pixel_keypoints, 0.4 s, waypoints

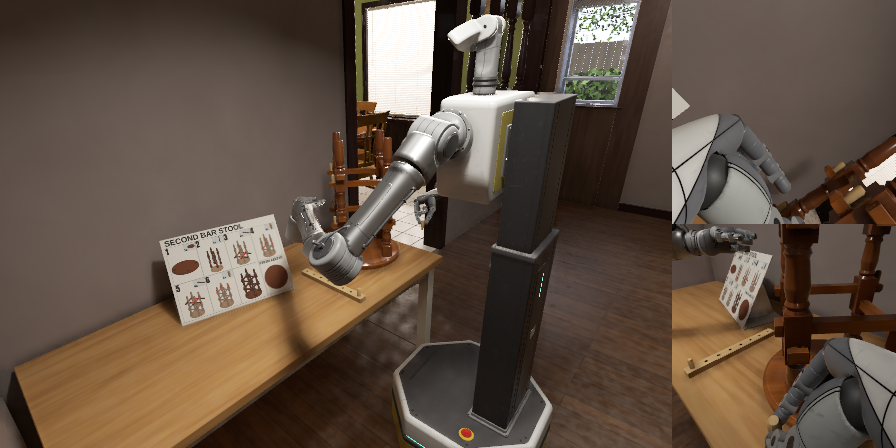R 354 -11 1590, -12 98 -19, -96 -7 27, 1, tips 17 38 133, 18 61 135, 7 49 67, -11 46 60. L -69 -87 1451, 65 -31 69, 76 23 -62, 14, tips 15 -30 134, 16 -72 136, 7 -47 80, -11 -44 71. Base. Camera 1411, -4 -92 -39

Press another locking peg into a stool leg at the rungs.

R585409554586448555583447552t504526489i504474487m500500500r500500500 L457478500483465502478462498t500500500i500500500m500500499r500500500 B500500500
